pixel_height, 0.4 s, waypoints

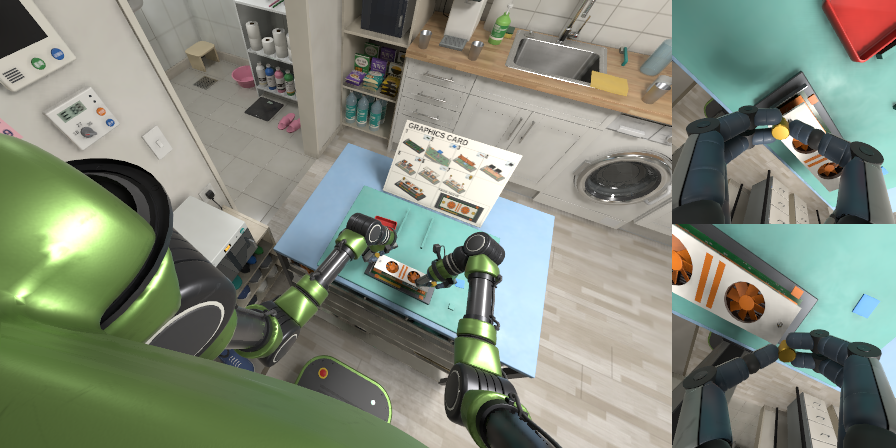R 307 862 304, 0 100 0, 99 0 16, 8, tips 0 -13 129, 12 11 130, -12 13 131. L 140 863 406, 0 100 0, 93 0 36, 7, tips 0 12 129, 12 -11 130, -12 -14 131. Base. Camera 956, 0 85 53, 100 0 0

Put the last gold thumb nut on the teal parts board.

R444300095500551500492t500503499i500499499m500496498 L359248094500547500493t500497499i500500499m500506497 B500500500
